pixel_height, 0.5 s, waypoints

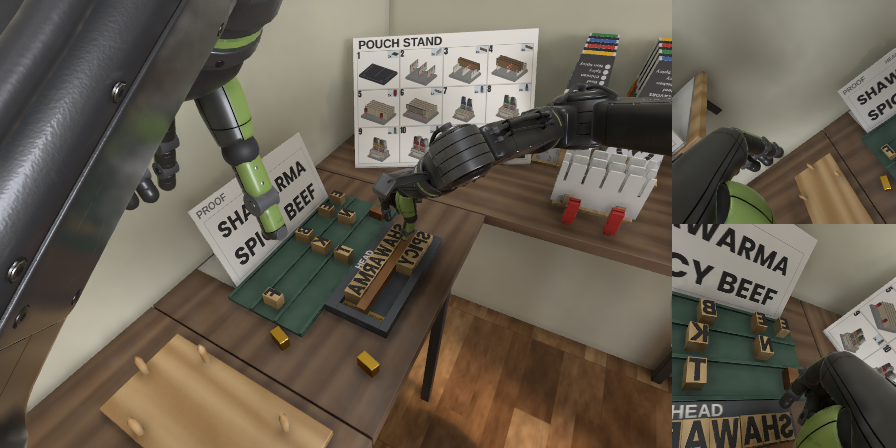R 78 448 528, -4 100 4, -42 -5 91, 24, tips 15 20 124, 15 74 126, 7 43 74, -10 40 66, -21 39 59. L -104 162 229, 0 100 0, 85 0 -53, 96, tips 15 12 123, 21 -106 124, 4 -106 125, -13 -107 122, -28 -104 102. Base. Camera 514, -4 64 77, 100 7 0

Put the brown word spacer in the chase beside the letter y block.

R388210067499542499501t500500500i500500500m500500500r500500500l500500499 L209199352500500500500 B500500500
